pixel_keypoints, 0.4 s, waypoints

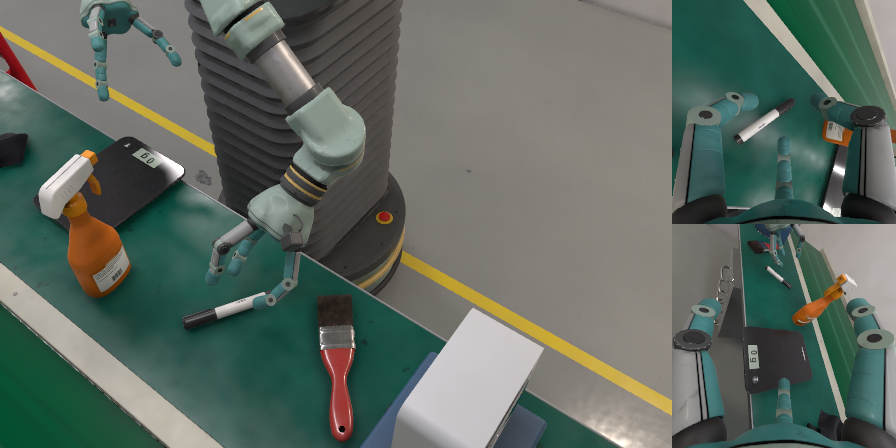R -350 -262 1010, 35 90 -24, -89 25 -38, 142, tips 0 -82 147, 71 41 147, -71 41 147. L -137 79 842, -57 79 21, -59 -22 -78, 67, tips 0 42 147, 36 -20 147, -36 -21 147. Camera 774, 0 -66 -75

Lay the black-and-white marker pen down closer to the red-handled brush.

R272176500339253500240275500 L441498505365574531414591522t500500500i500500500m500500500
